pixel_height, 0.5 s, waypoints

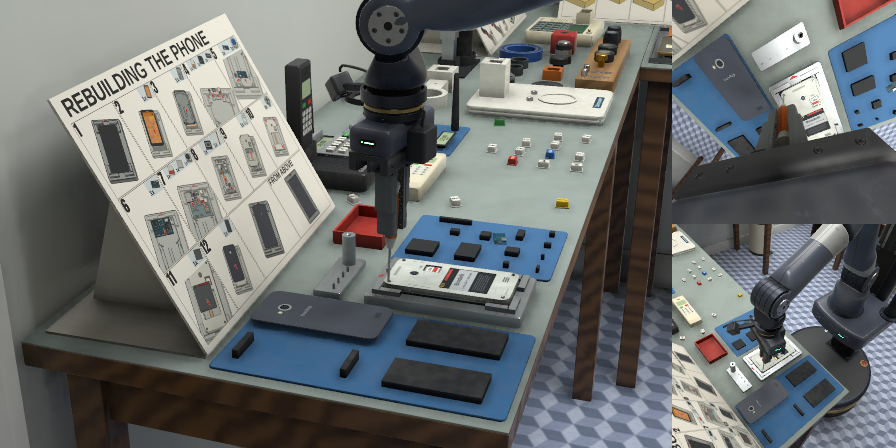R 55 441 1039, -1 100 0, 51 0 86, 13. Base. Camera 537, -1 39 92, 100 2 0

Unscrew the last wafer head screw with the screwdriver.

R391220093500371500487 B500500500
